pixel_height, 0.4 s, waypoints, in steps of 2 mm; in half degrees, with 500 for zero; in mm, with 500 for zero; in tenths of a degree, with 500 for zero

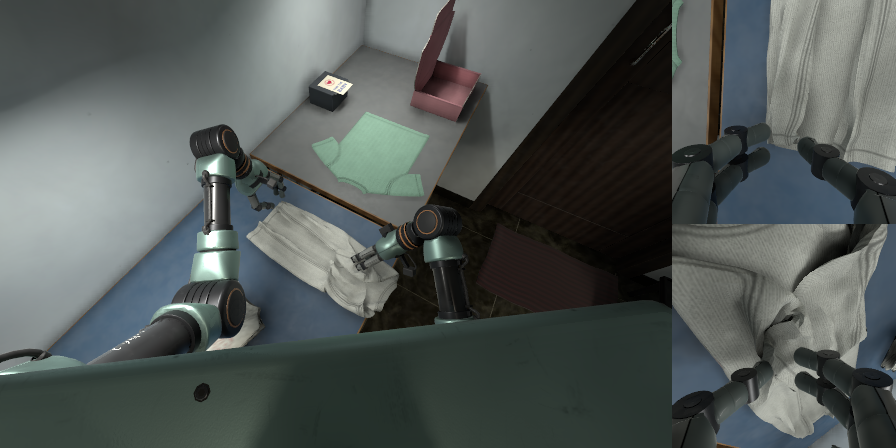R 70 648 260, -56 83 1, -67 -44 -60, 17, tips 0 -18 145, 12 16 146, -12 16 146. L -173 607 423, 30 95 10, -48 24 -84, 22, tips 0 20 146, 12 -19 147, -12 -19 147. Base. Camera 1476, 0 87 49, 100 0 0

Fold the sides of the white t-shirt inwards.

R361259414500499500503t500498500i500502500m500503500 L273198434500500500500t500499500i500500500m500500500 B500500500
